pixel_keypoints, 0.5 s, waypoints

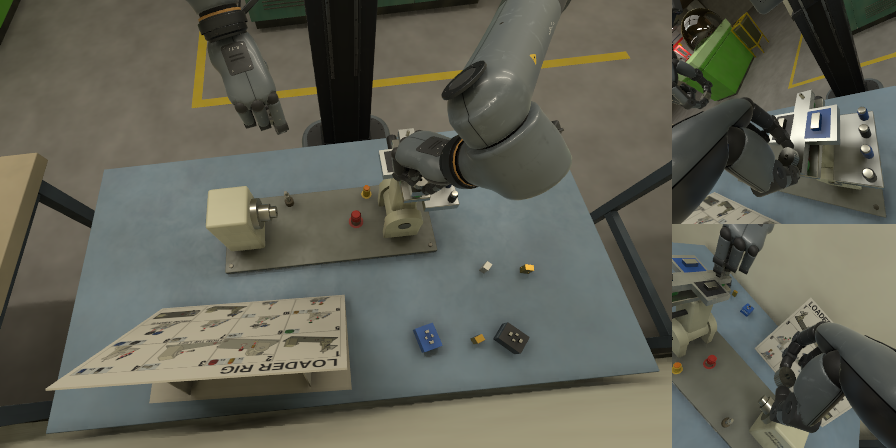R -109 -171 550, 5 40 92, 35 85 -39, 10, tips 17 28 108, 25 63 109, 6 45 64, -14 43 56. L 136 -72 540, 5 40 91, 65 68 -34, 10, tips 17 -27 123, 25 -62 124, 6 -45 63, -14 -42 57. Base. Camera 752, -5 -39 -92

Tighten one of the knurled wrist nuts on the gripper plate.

R414257500433340496436353503t501504499i500495498m500500500r500500500 L596362497588444496573424500t500503500i500497501m500500500r500501501
